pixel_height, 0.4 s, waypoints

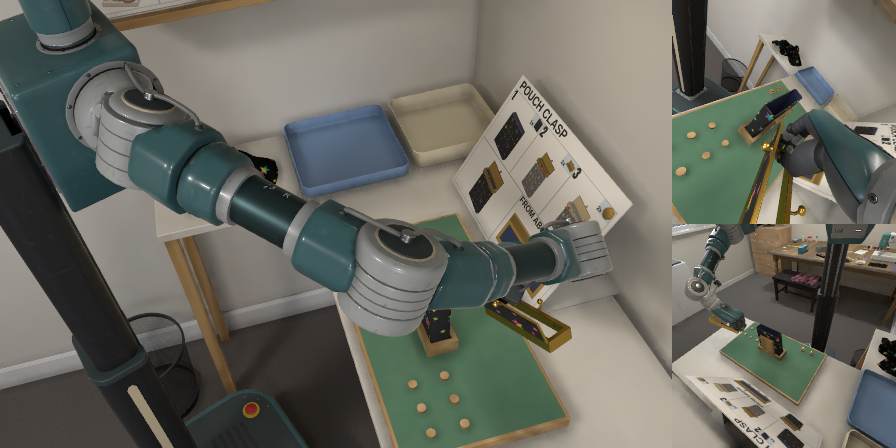R 186 859 638, -3 100 -2, -60 0 80, 0, tips 15 41 123, 23 54 125, 5 53 124, -10 43 56, -22 42 51. Base. Camera 1066, -6 72 69, 100 9 0

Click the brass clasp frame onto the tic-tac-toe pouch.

R476288241499445501500t503537478i496478489m500482490r500500500l501499501 B500500500
